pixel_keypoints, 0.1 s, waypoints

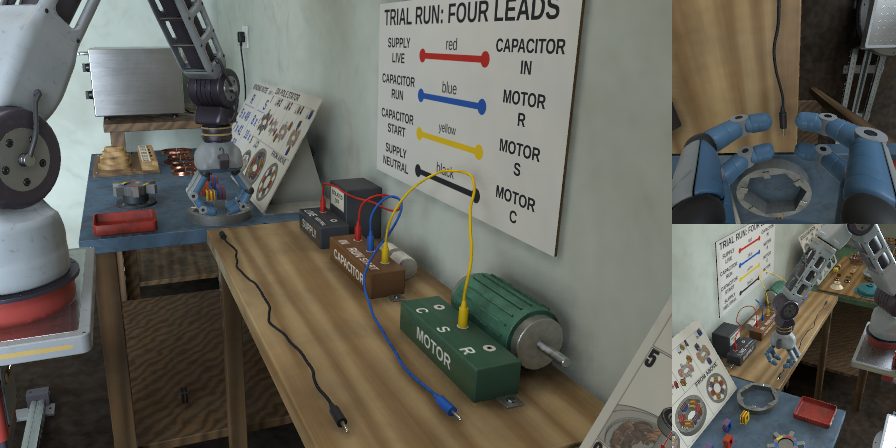R -235 -23 1261, 0 96 29, -94 10 -33, 22, tips 19 -19 130, 18 19 131, -18 19 131, -18 -19 130. Base. Camera 404, 0 -96 -29

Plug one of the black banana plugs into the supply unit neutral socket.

R385428504400512505377515503i500500500m500500500r500500500 B500500500
